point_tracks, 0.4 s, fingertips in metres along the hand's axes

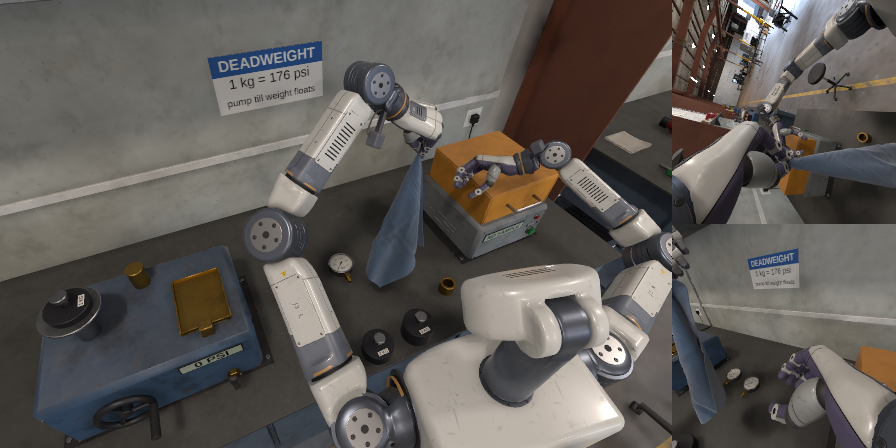R 353 -97 978, -61 74 26, -59 -65 47, 34, tips 15 22 124, 21 71 126, 4 71 126, -13 72 122, -28 74 109. L 186 -164 795, 14 34 93, -98 -7 17, 0, tips 13 -48 122, 23 -52 126, 3 -44 124, -13 -47 121, -27 -49 109. Base. Camera 1854, 1 -70 -72
0: (496.3, 152.7, 0.946)
1: (471.8, 193.7, 0.965)
2: (456.7, 181.7, 0.990)
3 thumb: (0.015, 0.022, 0.124)
4 index: (0.021, 0.071, 0.126)
5 middle: (0.004, 0.071, 0.126)
6 ring: (-0.013, 0.072, 0.122)
7 little: (-0.028, 0.074, 0.109)
10: (423.7, 116.0, 0.683)
11: (414.0, 149.3, 0.797)
12: (423.2, 149.6, 0.793)
13 thumb: (0.013, -0.048, 0.122)
14 index: (0.023, -0.052, 0.126)
15 middle: (0.003, -0.044, 0.124)
16 ring: (-0.013, -0.047, 0.121)
17 little: (-0.027, -0.049, 0.109)
base: (0.000, 0.000, 0.000)

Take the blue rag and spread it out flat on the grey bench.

0: (498.7, 185.5, 0.997)
1: (467.1, 216.1, 0.995)
2: (455.9, 203.5, 1.030)
4 index: (0.021, 0.072, 0.125)
5 middle: (0.004, 0.072, 0.125)
10: (413.0, 118.1, 0.672)
11: (412.5, 144.3, 0.787)
12: (421.2, 146.7, 0.780)
13 thumb: (0.020, -0.079, 0.103)
14 index: (0.018, -0.026, 0.114)
15 middle: (0.005, -0.037, 0.120)
17 little: (-0.027, -0.050, 0.109)
